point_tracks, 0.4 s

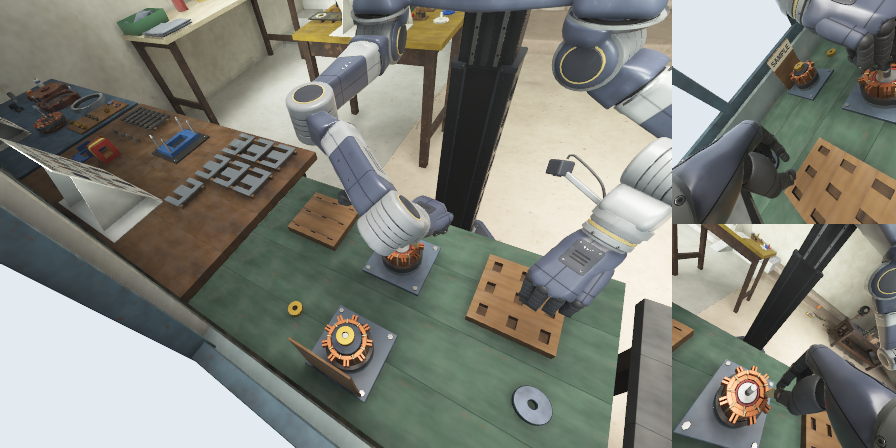R 168 22 618, 19 54 82, 60 -72 34, 0, tips 15 40 124, 16 53 126, 7 44 64, -10 42 58, -21 41 52. L 329 116 497, 17 61 77, 83 -51 22, 5, tips 15 -33 124, 16 -61 125, 7 -44 74, -10 -40 66, -22 -39 60. Base. Camera 1441, -17 -62 -77
0: (419.1, 198.4, 0.519)
1: (414.1, 237.5, 0.614)
2: (419.0, 230.3, 0.621)
3: (0.015, 0.040, 0.124)
4: (0.016, 0.053, 0.126)
5: (0.007, 0.044, 0.064)
6: (-0.010, 0.042, 0.058)
7: (-0.021, 0.041, 0.052)
10: (563.7, 254.7, 0.405)
11: (538.6, 289.2, 0.500)
12: (528.5, 297.5, 0.495)
13: (0.015, -0.033, 0.124)
14: (0.016, -0.061, 0.125)
15: (0.007, -0.044, 0.074)
16: (-0.010, -0.040, 0.066)
17: (-0.022, -0.039, 0.060)
base: (0.000, 0.000, 0.000)

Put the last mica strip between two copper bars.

0: (418.7, 203.5, 0.526)
1: (413.8, 240.8, 0.622)
2: (418.7, 233.7, 0.629)
3: (0.016, 0.047, 0.122)
4: (0.017, 0.046, 0.123)
5: (0.007, 0.045, 0.064)
6: (-0.011, 0.042, 0.057)
10: (563.5, 254.7, 0.405)
11: (538.5, 289.3, 0.500)
12: (528.4, 297.6, 0.495)
13: (0.016, -0.033, 0.124)
17: (-0.021, -0.039, 0.060)
